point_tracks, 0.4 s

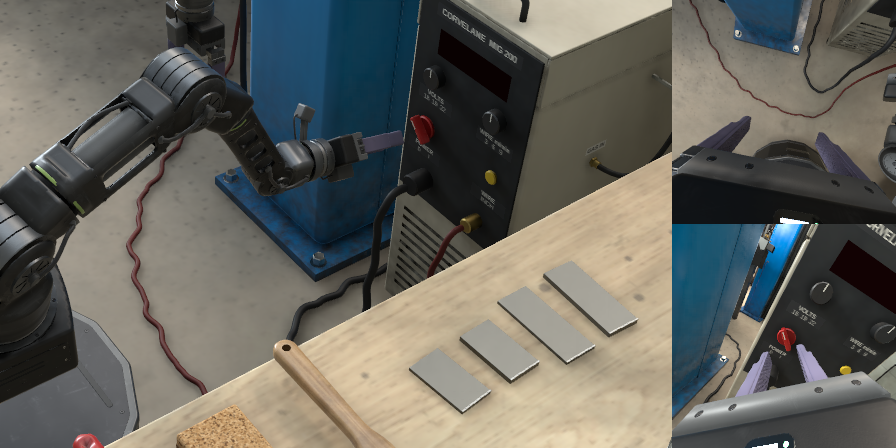R 87 -143 1957, 75 -22 62, 60 -15 -78, 44. L -240 -238 1925, -6 75 66, 61 56 -57, 110. Camera 1712, 6 -75 -66
0: (333.0, 153.3, 1.883)
1: (373.2, 144.7, 1.982)
2: (396.7, 137.2, 1.932)
10: (194.0, 24.0, 1.846)
11: (216.1, 103.0, 1.888)
12: (175.5, 66.3, 1.962)

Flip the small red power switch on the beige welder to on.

0: (332.7, 151.5, 1.897)
1: (374.9, 141.7, 1.993)
2: (396.8, 133.3, 1.941)
10: (194.1, 24.0, 1.846)
11: (216.2, 103.1, 1.888)
12: (175.6, 66.4, 1.962)
